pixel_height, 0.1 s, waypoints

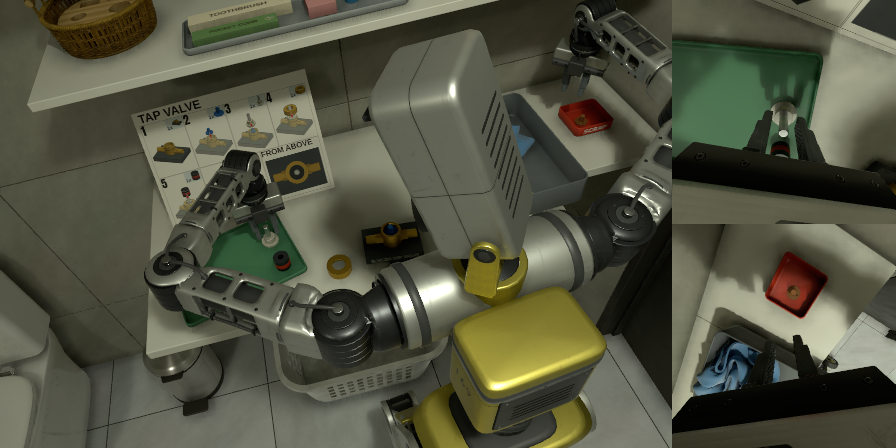R 459 780 1019, 5 99 16, 82 5 -57, 26. L -285 884 750, 0 100 0, 95 0 31, 32. Base. Camera 931, -10 76 64, 99 14 0

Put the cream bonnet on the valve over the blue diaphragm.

R572087151500500500500 L266230047500499500468 B499500500
